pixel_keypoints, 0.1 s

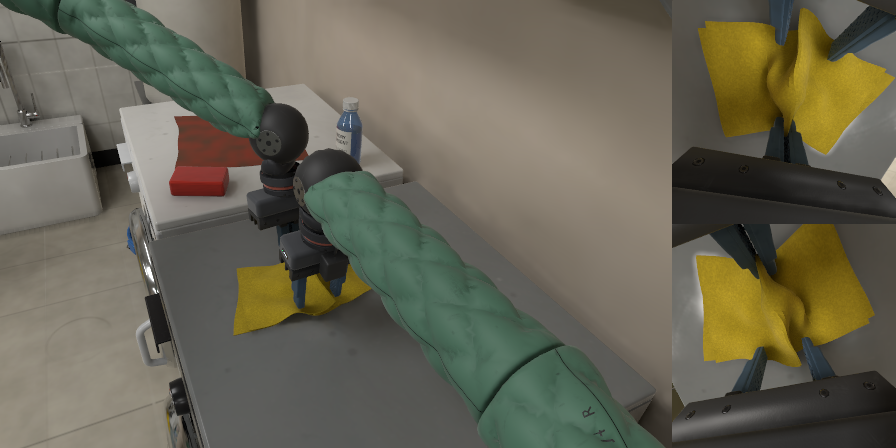R -28 104 766, -9 73 67, 89 -24 39, 50. L -75 51 841, 4 88 47, -87 27 -42, 4. Camera 560, 3 -82 -58

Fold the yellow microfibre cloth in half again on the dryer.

R483503489448605483506577498 L448446500449546502460542499
